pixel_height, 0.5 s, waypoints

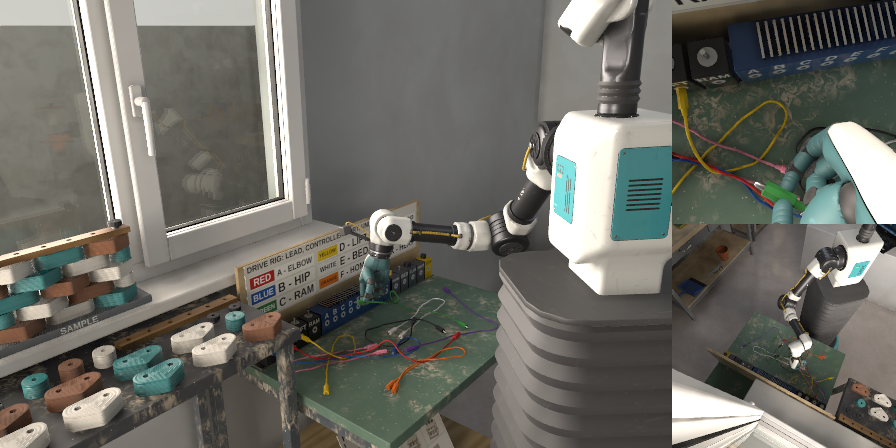R 52 650 1319, -15 72 -68, -14 67 73, 0, tips 17 36 106, 19 56 108, 7 44 63, -10 42 56, -22 41 51. Base. Camera 783, -1 30 95, 100 4 0

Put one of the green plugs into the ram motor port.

R349324088492572504500t503522485i505478484m500500500r500500500l500500500
